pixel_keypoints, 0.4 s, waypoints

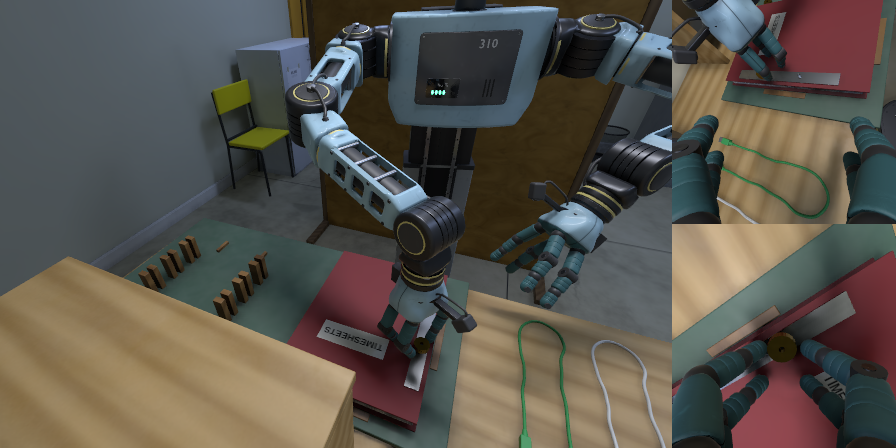R 127 185 534, 4 82 57, -82 35 -44, 28, tips 18 -22 131, 19 22 131, -19 23 131, -19 -23 131. L 299 82 521, -61 75 26, 14 -23 96, 112, tips 18 66 131, 19 -66 131, -19 -67 131, -19 66 131. Base. Camera 519, -5 -82 -57

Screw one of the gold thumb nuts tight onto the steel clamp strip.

R580600472569655497575698454t500500500i500500500m500500500r500500500 L741491500667553500700600500t500500500i500500500m500500500r500500500 B500500500
